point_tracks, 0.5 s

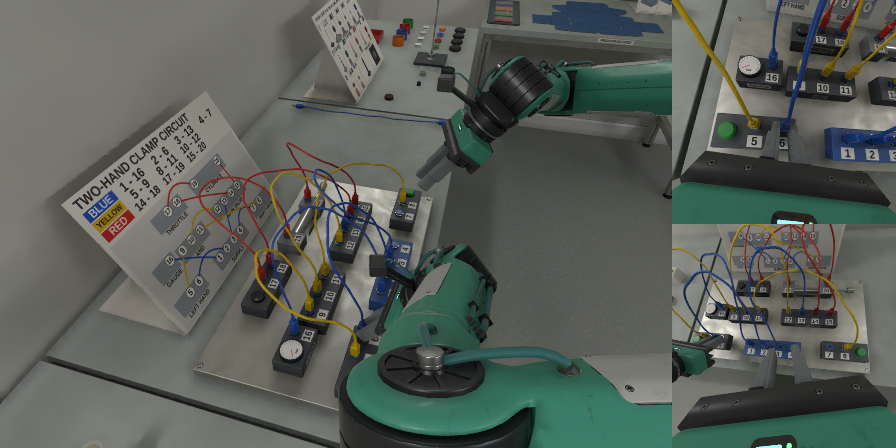R 157 -81 807, -59 60 54, 5 -65 76, 22. L 52 172 750, -55 48 69, 37 -60 71, 12. Base. Camera 684, -1 -76 -65
0: (475.7, 128.6, 0.742)
1: (425.5, 183.9, 0.791)
2: (423.1, 170.3, 0.823)
10: (415.4, 301.6, 0.667)
11: (369.6, 320.6, 0.761)
12: (363.3, 335.4, 0.739)
base: (0.000, 0.000, 0.000)

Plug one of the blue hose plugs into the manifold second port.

0: (475.3, 128.6, 0.742)
1: (425.2, 183.9, 0.791)
2: (422.8, 170.4, 0.823)
10: (414.4, 305.7, 0.673)
11: (368.4, 326.9, 0.763)
12: (364.5, 336.3, 0.749)
